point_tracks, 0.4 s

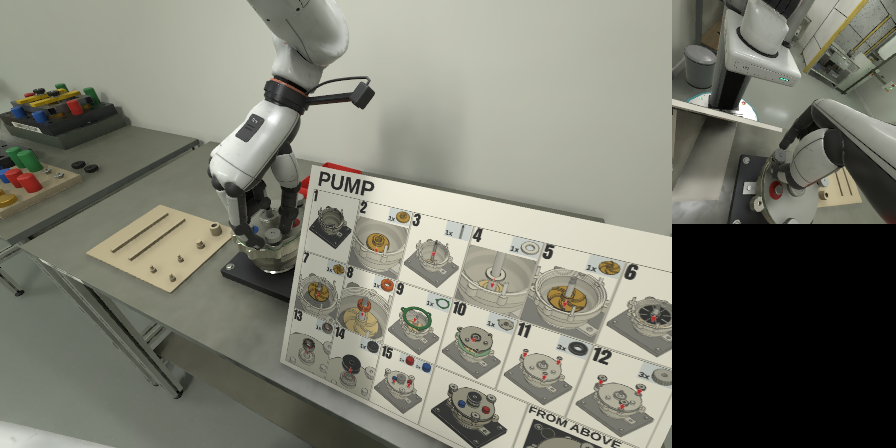R -106 13 500, 5 77 63, -75 45 -49, 16, tips 21 40 177, 22 91 177, 9 63 90, -14 60 80, -32 59 72. Camera 1321, -5 -77 -63
0: (253.4, 164.9, 0.424)
1: (278.7, 226.1, 0.509)
2: (260.0, 236.2, 0.491)
3: (0.021, 0.040, 0.177)
4: (0.022, 0.091, 0.177)
5: (0.009, 0.063, 0.090)
6: (-0.014, 0.060, 0.080)
7: (-0.032, 0.059, 0.072)

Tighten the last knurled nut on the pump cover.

0: (253.7, 164.5, 0.424)
1: (277.6, 224.6, 0.511)
2: (261.3, 237.1, 0.488)
3: (0.021, 0.039, 0.176)
4: (0.021, 0.093, 0.178)
5: (0.009, 0.061, 0.100)
6: (-0.014, 0.057, 0.090)
7: (-0.030, 0.056, 0.083)
